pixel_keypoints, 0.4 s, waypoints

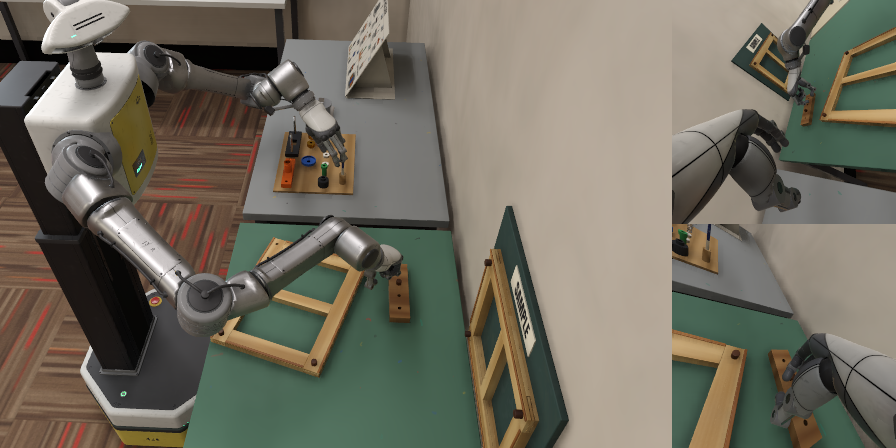R 109 141 1413, -2 72 69, 70 -49 52, 8, tips 17 33 122, 18 68 123, 7 47 79, -11 43 71. L -15 -189 1528, 30 65 70, -58 -46 67, 63, tips 12 -11 134, 26 -91 136, 7 -90 135, -11 -43 71. Base. Camera 1137, 1 -72 -69

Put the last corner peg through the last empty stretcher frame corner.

R566530519559581520565575516t500500500i500500500m500500500r500500500 L479344500484386502503405499t500499500i500500500m500500500r500500500 B500500500
